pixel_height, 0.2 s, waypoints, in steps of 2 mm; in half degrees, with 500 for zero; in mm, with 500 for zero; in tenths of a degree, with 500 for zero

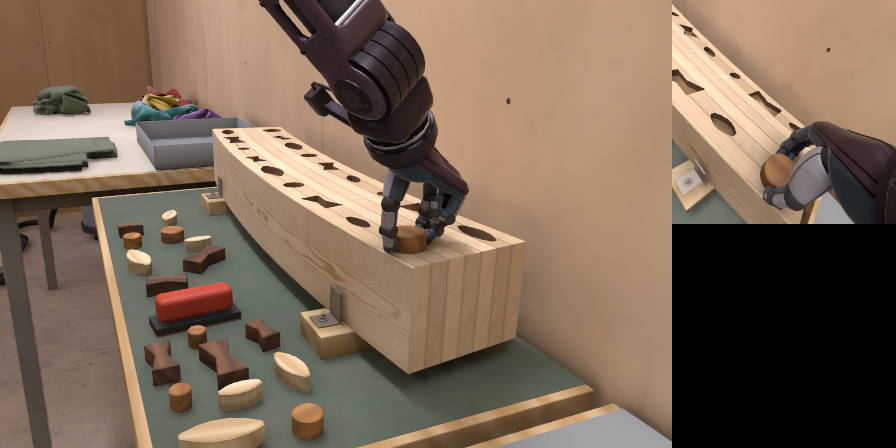R 78 207 601, -12 98 12, 78 2 63, 35, tips 12 14 105, 20 61 105, 6 62 104, -8 35 48, -19 34 44. Base. Camera 1126, 0 31 95, 100 -1 0

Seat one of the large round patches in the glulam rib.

R408235460500500501506t500496500i499505500m500505501r500500501l500500500 B500500500
